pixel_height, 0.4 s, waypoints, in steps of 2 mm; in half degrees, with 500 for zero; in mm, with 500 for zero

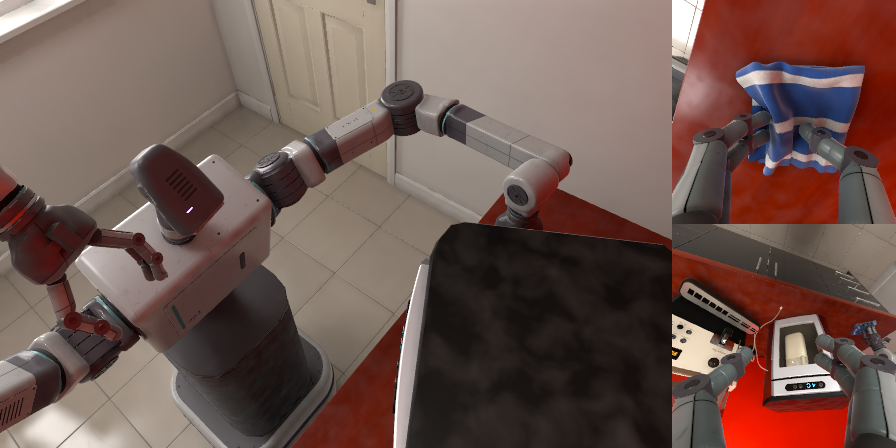R -301 506 300, 47 87 -18, 36 0 93, 69, tips 0 -44 146, 12 43 146, -12 43 147. L 310 939 623, 4 100 -1, 97 -4 -24, 31, tips 0 26 145, 12 -23 146, -12 -23 146. Camera 1868, -7 78 62, 100 9 0

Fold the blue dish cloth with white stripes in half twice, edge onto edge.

R131299681501501501501t500500500i500500500m500500500 L514256463500500501526t500508500i500482500m500482500
